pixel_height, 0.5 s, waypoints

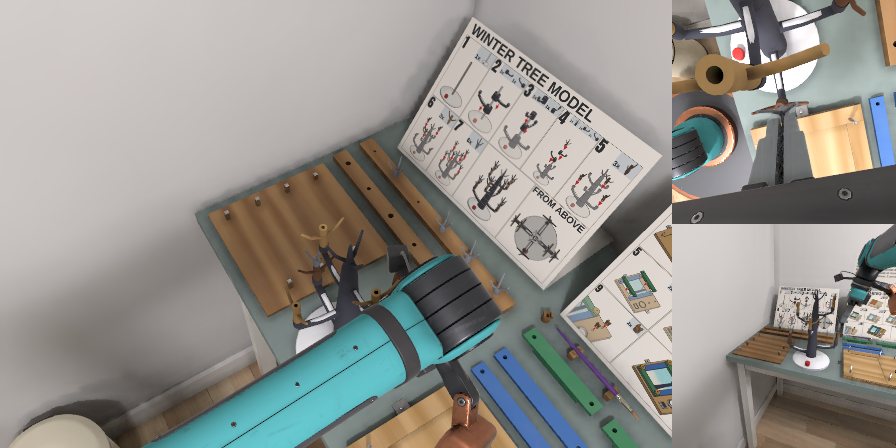R 77 722 315, -12 96 23, 87 0 49, 3. Base. Camera 925, 0 81 58, 100 0 0

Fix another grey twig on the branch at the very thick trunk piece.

R392353195499500500497
